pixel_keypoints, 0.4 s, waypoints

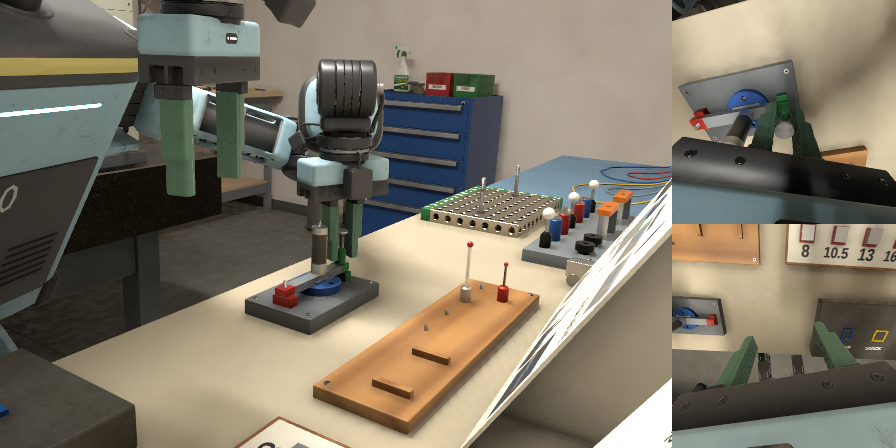R -107 -44 520, -3 96 26, -31 24 -92, 70. L 7 33 828, -3 96 27, 86 -11 50, 20. Camera 310, 4 -96 -26

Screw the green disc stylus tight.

R367194500 L507402500516534498492538503
